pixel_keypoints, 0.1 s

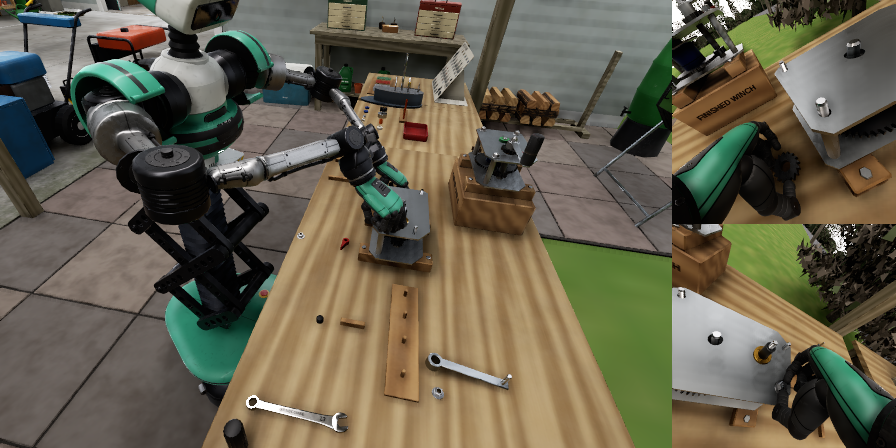R 105 15 775, -5 78 62, 88 33 -34, 3, tips 18 34 105, 18 59 108, 7 43 68, -10 40 60, -21 40 54. L 166 -53 1028, -9 89 45, -98 -16 11, 30, tips 16 -15 108, 16 -79 108, 6 -43 75, -10 -40 66, -21 -39 60. Base. Camera 1447, 5 -78 -62

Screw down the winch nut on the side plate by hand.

R552442500541507499548509502t501502499i500499499m500501502r500501501l500500501 L560416500544471501562474500t500500500i500500500m500500500r500500500l501500500 B500500500
